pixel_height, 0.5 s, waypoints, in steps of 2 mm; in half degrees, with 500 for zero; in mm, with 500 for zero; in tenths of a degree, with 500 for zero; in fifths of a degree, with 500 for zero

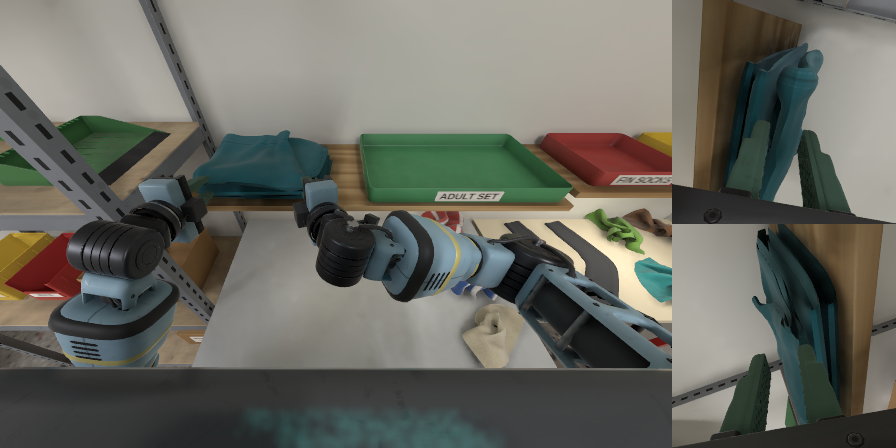R -59 282 378, -34 18 92, 0 98 -19, 23. L -278 286 386, 4 23 97, 0 -97 23, 24. Base. Head 0 46. Camera 1436, 0 72 70, 100 0 0

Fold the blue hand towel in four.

R314188581499500500500 L204188576494500500500 B499500500 E500500
